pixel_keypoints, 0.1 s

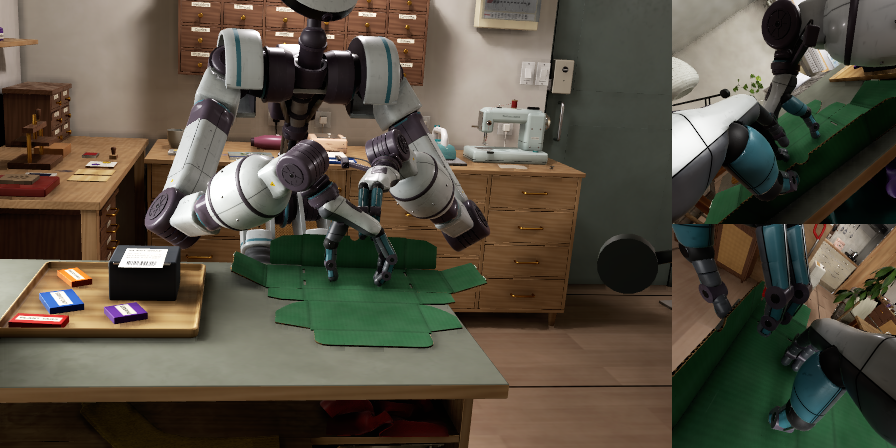R 41 101 1576, -5 97 24, 100 5 -1, 71, tips 18 13 153, 29 104 155, 6 105 154. L 69 20 1664, -10 98 -18, 9 19 98, 42, tips 24 -28 152, 30 -91 155, 6 -91 154. Base. Camera 1361, 6 -97 -24

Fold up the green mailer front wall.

R522481498496566499543568499t503498501i500501500m500500500 L534425504529507516528506512t499504500i500499500m500499500 B500500500
